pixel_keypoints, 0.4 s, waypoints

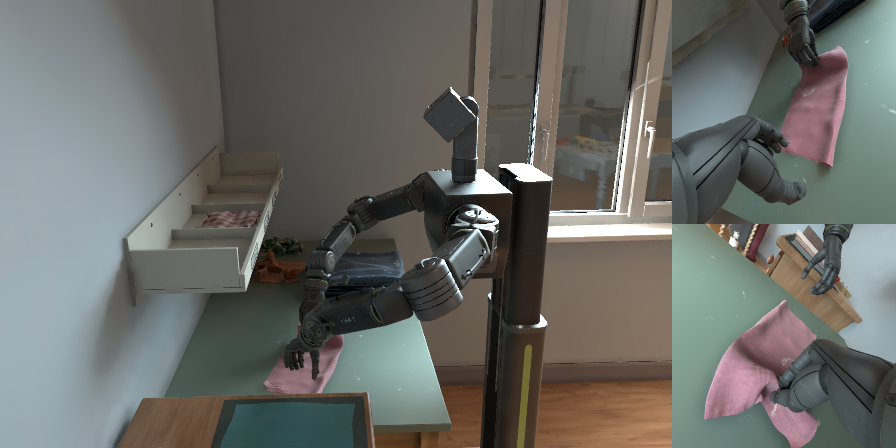R -55 310 1723, 2 95 31, -27 31 -91, 0, tips 11 28 105, 14 41 105, 4 41 106, -11 39 103, -24 40 92. L -70 351 1426, 2 95 31, 58 24 -78, 50, tips 13 -8 104, 17 -71 105, 3 -71 105, -11 -71 102, -23 -73 92. Base. Camera 867, -2 -95 -31

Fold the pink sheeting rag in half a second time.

R478599496480654495478659495t503522492i502488495m500494497r500499499l500501500 L468649500479726498462705502t500500500i500500500m500500500r500500500l500500500 B500500500
